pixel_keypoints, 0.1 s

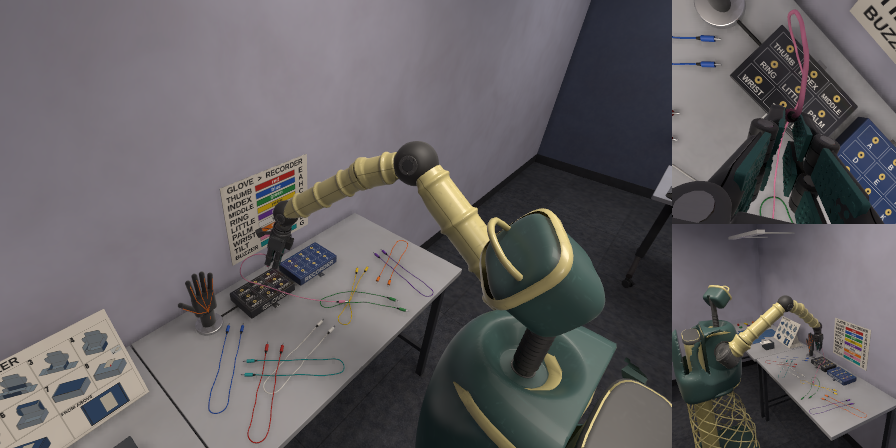R -231 137 1428, -29 75 60, 24 -55 80, 11. Base. Camera 1152, 3 -82 -58

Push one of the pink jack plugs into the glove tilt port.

R441534520433570522435565516 B500500500
